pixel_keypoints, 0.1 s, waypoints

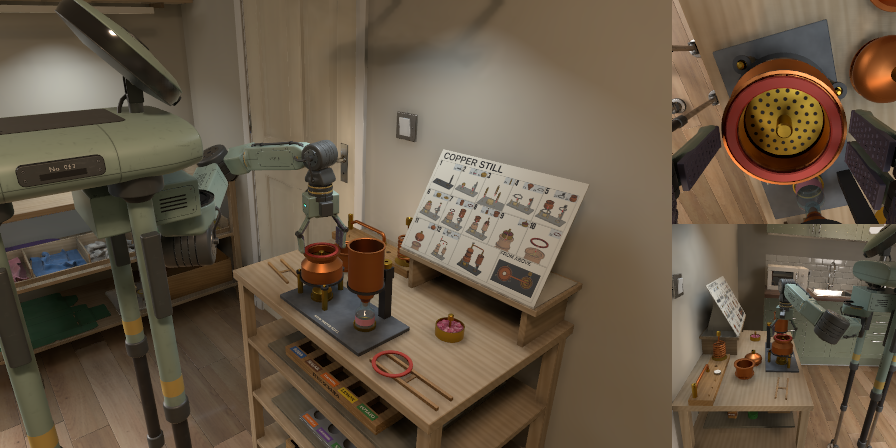R -39 58 1302, 1 93 38, 92 -15 36, 98. Base. Camera 715, 0 -93 -38

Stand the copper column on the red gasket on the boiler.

R484467500463537499506525501 B500500500
